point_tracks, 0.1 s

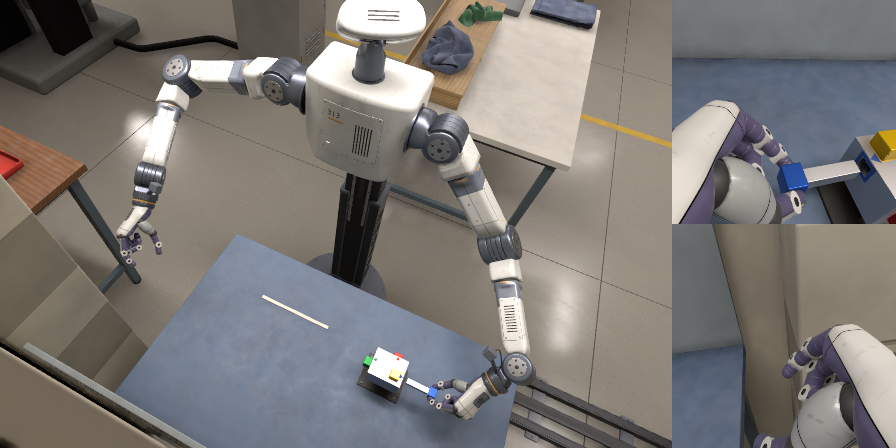R -526 89 1161, 31 91 29, -76 42 -50, 37, tips 14 11 124, 15 82 125, 6 43 74, -10 40 66, -21 39 60. L 254 441 1088, -70 13 70, 42 -73 55, 9, tips 15 -29 124, 16 -61 125, 7 -45 63, -10 -43 56, -21 -38 54. Base. Camera 1224, 6 -58 -81
0: (124.5, 215.7, 1.127)
1: (154.3, 250.7, 1.175)
2: (133.9, 260.1, 1.147)
3: (0.014, 0.011, 0.124)
4: (0.015, 0.082, 0.125)
5: (0.006, 0.043, 0.074)
6: (-0.010, 0.040, 0.066)
7: (-0.021, 0.039, 0.060)
10: (476.5, 401.7, 1.004)
11: (434.7, 388.3, 1.096)
12: (431.4, 399.1, 1.080)
13: (0.015, -0.029, 0.124)
14: (0.016, -0.061, 0.125)
15: (0.007, -0.045, 0.063)
16: (-0.010, -0.043, 0.056)
17: (-0.021, -0.038, 0.054)
base: (0.000, 0.000, 0.000)

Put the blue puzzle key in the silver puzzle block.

0: (124.5, 215.6, 1.127)
1: (154.3, 250.6, 1.175)
2: (133.9, 260.0, 1.147)
3: (0.015, 0.011, 0.124)
4: (0.015, 0.083, 0.125)
5: (0.006, 0.044, 0.074)
10: (474.3, 400.7, 1.005)
11: (432.2, 389.1, 1.095)
12: (429.9, 396.4, 1.084)
13: (0.020, -0.066, 0.106)
14: (0.023, -0.024, 0.104)
15: (0.007, -0.045, 0.064)
16: (-0.011, -0.043, 0.055)
17: (-0.020, -0.039, 0.054)
